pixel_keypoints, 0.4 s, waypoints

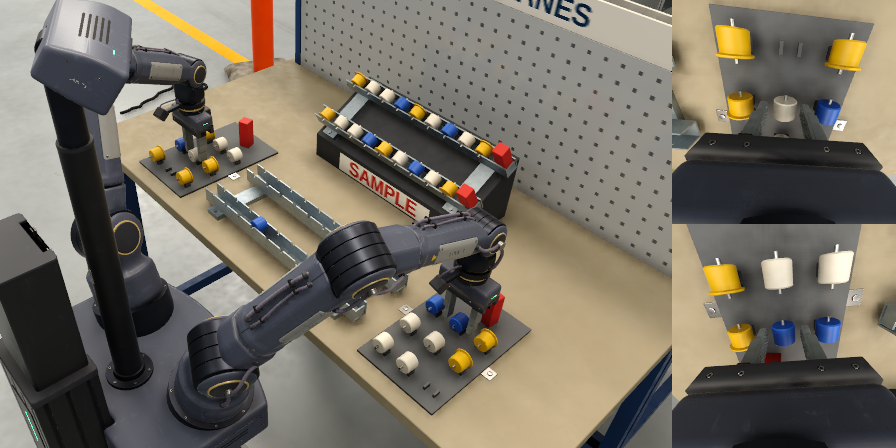R 241 184 1326, -4 76 64, -68 -50 54, 46. L -353 -184 1721, -4 76 64, -68 -49 54, 46. Base. Camera 1025, 4 -76 -65

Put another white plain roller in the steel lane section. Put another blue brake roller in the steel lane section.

R632578504627649512616637496 L356332503358391496363398509 B500500500
